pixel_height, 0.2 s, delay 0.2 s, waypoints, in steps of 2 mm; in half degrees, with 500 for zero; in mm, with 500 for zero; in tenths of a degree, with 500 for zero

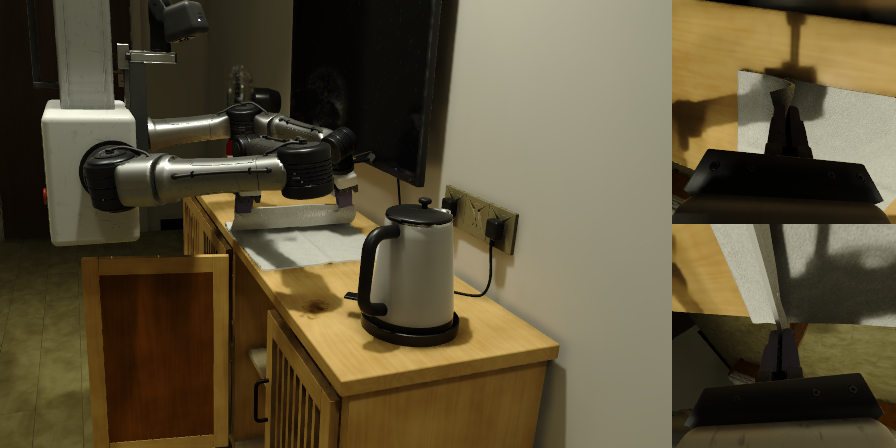R -212 418 1516, -16 91 38, 34 41 -84, 2. L 44 419 1628, 14 93 35, 36 28 -89, 3. Base. Camera 1285, 1 28 96, 100 -5 0

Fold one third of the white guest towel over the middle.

R247228412501500501499 L349220412507501502498
